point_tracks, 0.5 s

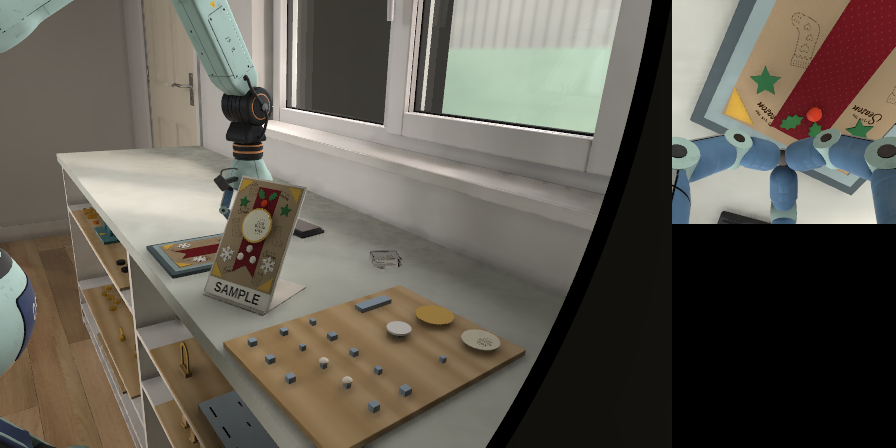R -181 9 1008, -3 95 31, -58 -27 77, 6, tips 0 -12 134, 9 5 133, -9 5 132. Base. Camera 373, 4 -95 -31
0: (247.6, 170.9, 0.970)
1: (251.6, 228.8, 0.998)
2: (246.1, 225.4, 1.018)
3: (0.000, -0.012, 0.134)
4: (0.009, 0.005, 0.133)
5: (-0.009, 0.005, 0.132)
base: (0.000, 0.000, 0.000)

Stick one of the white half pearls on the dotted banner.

0: (195.1, 174.0, 0.933)
1: (199.9, 233.7, 0.963)
2: (196.3, 230.8, 0.978)
3: (0.000, -0.009, 0.132)
4: (0.006, 0.003, 0.131)
5: (-0.007, 0.004, 0.130)
